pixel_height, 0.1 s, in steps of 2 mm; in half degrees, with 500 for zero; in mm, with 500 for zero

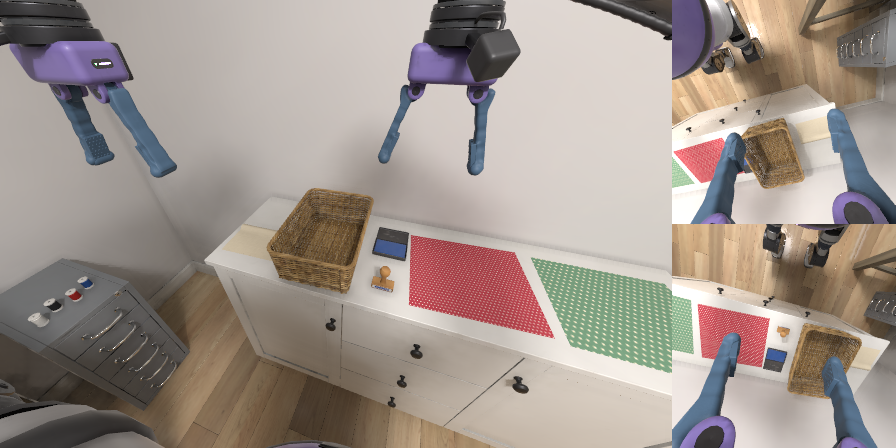R 125 122 299, 0 100 0, -95 0 32, 100. L -272 121 291, 0 100 0, -95 0 31, 100. Camera 1357, 0 62 79, 100 0 0

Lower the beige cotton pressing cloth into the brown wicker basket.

R427157617 L127157618501498498500
